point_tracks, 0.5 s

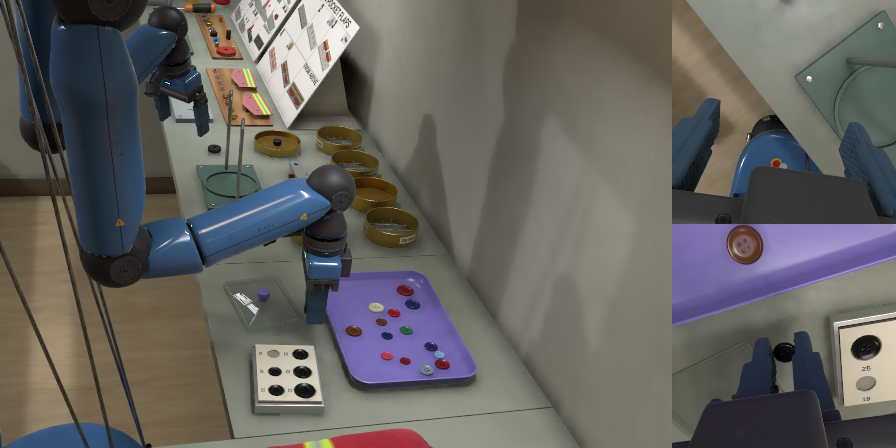R -35 141 1388, -12 86 50, 12 51 -85, 17. L -318 -215 1804, 2 74 67, 84 36 -41, 94. Base. Camera 870, 12 -86 -50
0: (321.7, 247.6, 1.328)
1: (312.2, 303.8, 1.404)
2: (314.3, 317.6, 1.373)
10: (174.4, 70.8, 1.723)
11: (203.8, 128.5, 1.780)
12: (161.8, 111.8, 1.827)
base: (0.000, 0.000, 0.000)

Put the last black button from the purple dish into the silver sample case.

0: (288.2, 268.9, 1.272)
1: (280.1, 327.1, 1.346)
2: (281.5, 340.7, 1.317)
